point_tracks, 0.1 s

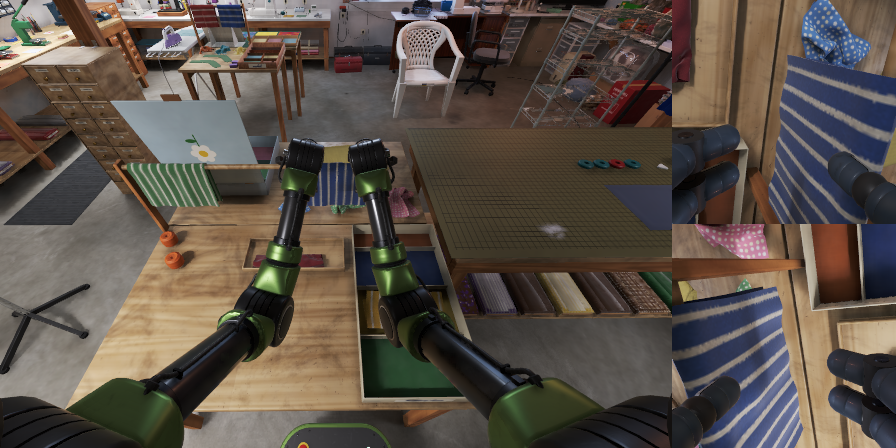R 81 -142 818, 3 31 95, -6 95 -31, 49, tips 0 -34 145, 12 33 146, -12 33 147. L -78 -143 818, -2 31 95, -6 -95 31, 50, tips 0 34 146, 12 -33 146, -12 -33 147. Base. Head 0 48. Camera 881, 0 -67 -74
0: (364.2, 155.5, 0.704)
1: (361.6, 167.0, 0.828)
2: (360.8, 187.2, 0.807)
3: (0.000, -0.034, 0.145)
4: (0.012, 0.033, 0.146)
5: (-0.012, 0.033, 0.147)
10: (306.7, 155.1, 0.704)
11: (309.3, 166.6, 0.829)
12: (310.1, 186.9, 0.808)
13: (0.000, 0.034, 0.146)
14: (0.012, -0.033, 0.146)
15: (-0.012, -0.033, 0.147)
base: (0.000, 0.000, 0.000)
head: (-0.001, 0.837)

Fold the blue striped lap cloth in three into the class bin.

0: (363.6, 149.9, 0.710)
1: (360.9, 161.5, 0.835)
2: (360.2, 181.6, 0.815)
4: (0.012, 0.034, 0.146)
10: (306.5, 149.7, 0.710)
11: (309.2, 161.2, 0.835)
12: (309.9, 181.5, 0.814)
15: (-0.012, -0.033, 0.146)
head: (-0.004, 0.837)
